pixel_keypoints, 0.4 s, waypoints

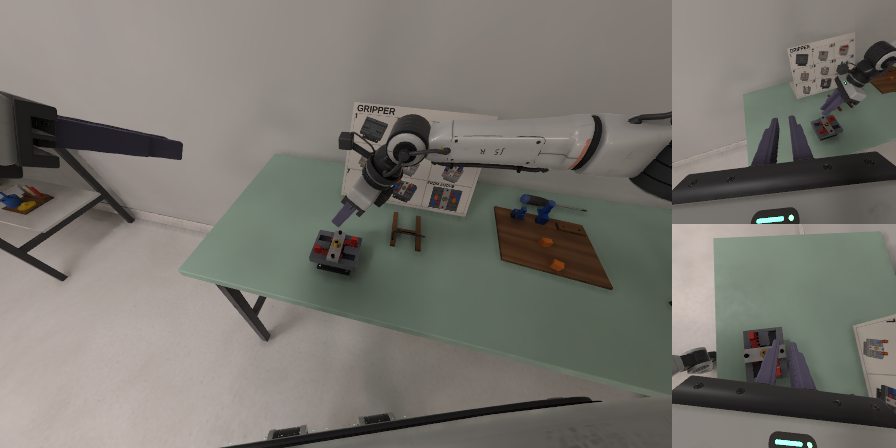R 11 -16 558, -39 44 81, 49 -64 59, 18. L -233 -104 303, 35 -15 92, 90 32 -29, 19. Base. Head -7 48. Camera 530, 0 -67 -74

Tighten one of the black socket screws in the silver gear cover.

R504445560500507536507493535 L181349501 B500500500 E500500
